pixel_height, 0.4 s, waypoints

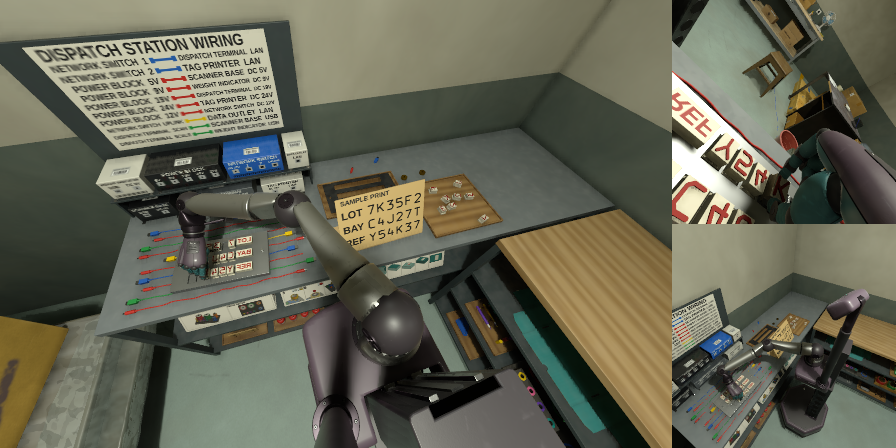R -445 724 298, -19 97 -17, 22 -13 -97, 12, tips 15 29 124, 15 66 125, 7 45 62, -10 43 56, -22 42 50. Base. Camera 772, 0 83 56, 100 0 0

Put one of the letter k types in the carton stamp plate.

R206270041506500496488t501517495i502485495m500500500r500500500l500500500
